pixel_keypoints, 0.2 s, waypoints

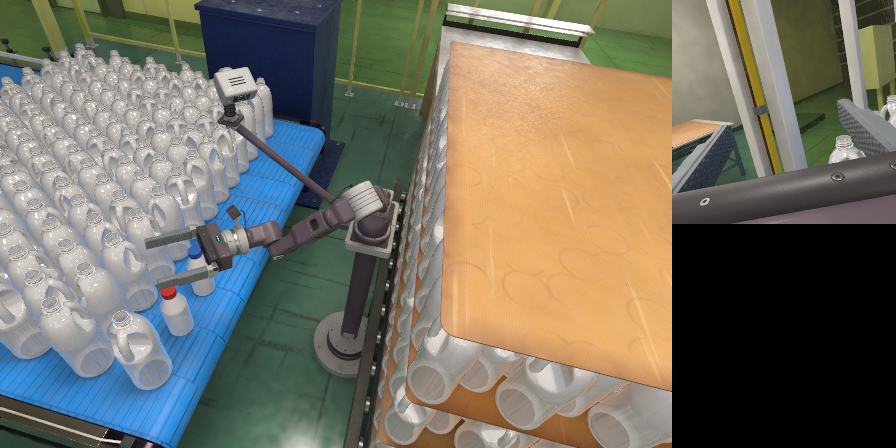R -377 80 787, -84 23 -49, -51 -64 58, 110. Camera 1862, 9 -71 -70

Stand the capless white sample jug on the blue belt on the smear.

done
